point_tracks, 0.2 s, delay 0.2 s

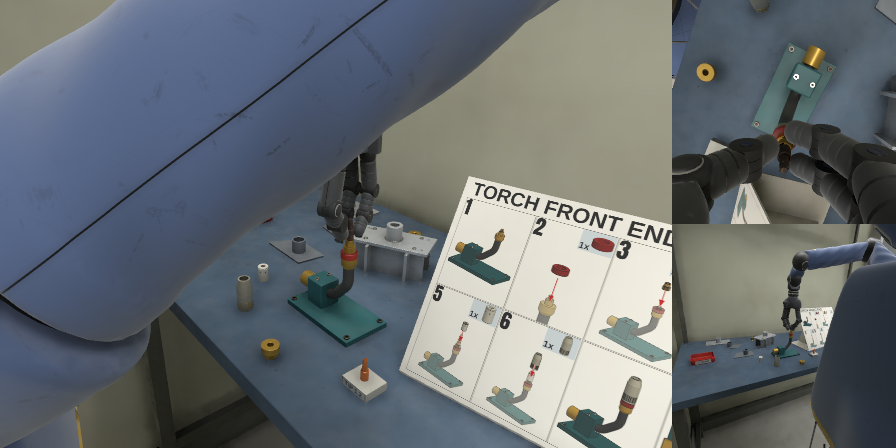R 15 2 771, -2 91 41, 47 -35 81, 6, tips 0 -16 176, 15 10 178, -15 15 178. Camera 495, 2 -91 -41
0: (347.2, 148.4, 0.723)
1: (340.8, 227.3, 0.761)
2: (348.4, 221.4, 0.782)
3: (0.000, -0.016, 0.176)
4: (0.015, 0.010, 0.178)
5: (-0.015, 0.015, 0.178)

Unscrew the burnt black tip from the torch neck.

0: (346.1, 149.0, 0.720)
1: (344.1, 227.9, 0.759)
2: (343.9, 222.6, 0.777)
3: (0.000, -0.005, 0.172)
4: (0.015, 0.004, 0.175)
5: (-0.015, 0.007, 0.175)
